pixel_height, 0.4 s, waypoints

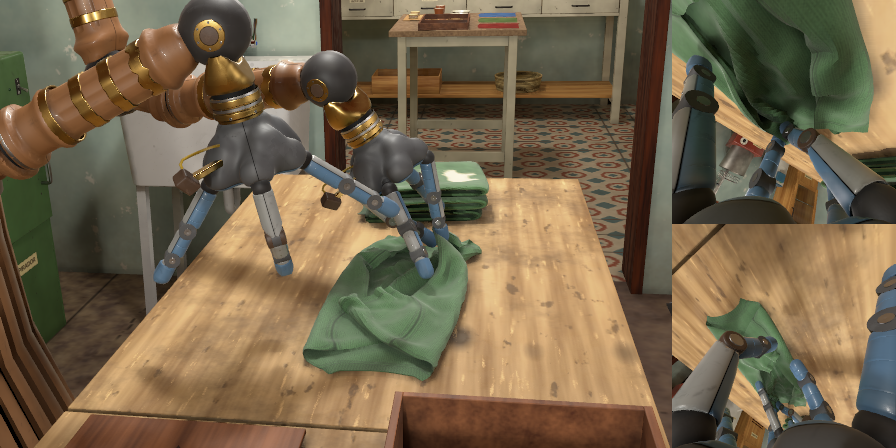R -81 386 976, 20 98 4, -16 -1 99, 33, tips 0 -27 179, 146 0 157, 0 26 179, -146 0 158. L 132 454 1210, 53 85 -3, -83 53 18, 0, tips 0 5 181, 127 0 172, -3 -9 183, -116 0 177. Camera 500, -1 34 94, 100 3 0

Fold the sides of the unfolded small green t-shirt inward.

R280252114500500500501t500500500i499500501r501500500 L422228054501500500500t500503498i514500490m503500496r477500486
